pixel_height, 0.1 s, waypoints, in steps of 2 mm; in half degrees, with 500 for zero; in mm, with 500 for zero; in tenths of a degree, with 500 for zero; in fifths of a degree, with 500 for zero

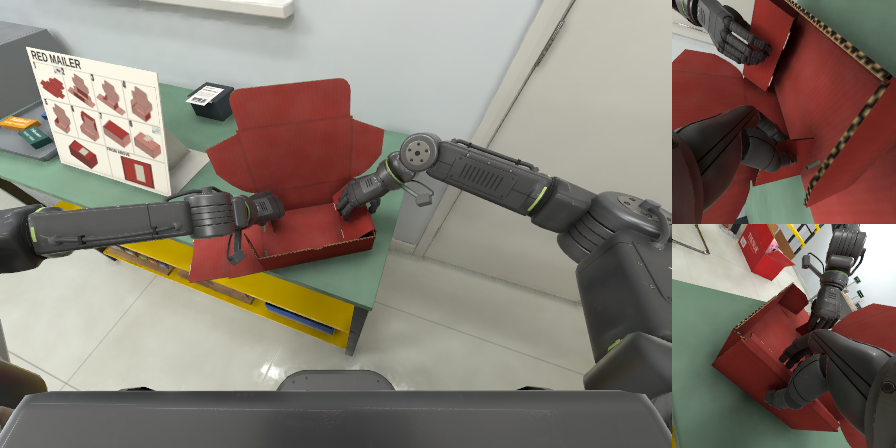R 51 467 360, -9 99 11, -97 -6 -22, 41, tips 12 12 105, 18 66 105, 3 66 106, -11 61 103, -23 61 92. L -160 479 359, -27 86 44, -87 -3 -49, 1, tips 12 -31 105, 17 -44 106, 4 -44 106, -10 -42 102, -23 -40 91. Base. Head 0 54. Camera 1284, 0 81 58, 100 0 0

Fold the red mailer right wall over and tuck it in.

R358211413500499514497t501502500i500499500m500498499r500499499l500500500 L264217404498500499506t500505499i500494500m500493500r500494499l499491500 B500500500 E500500
